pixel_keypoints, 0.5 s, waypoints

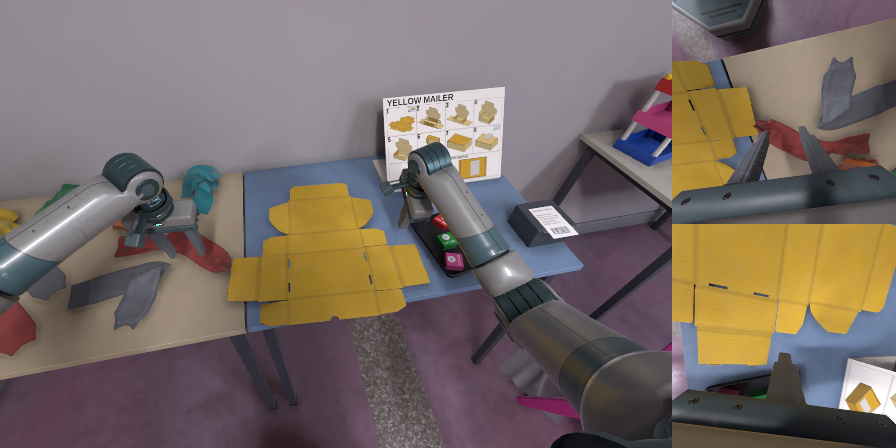R 187 -1 903, -3 49 87, -11 -87 49, 0. L -354 63 769, -4 54 84, -99 9 -11, 55. Base. Camera 1514, 0 -69 -73

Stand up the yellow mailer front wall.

R576462500566505498565491502 L275509625285528625314522627 B500500500
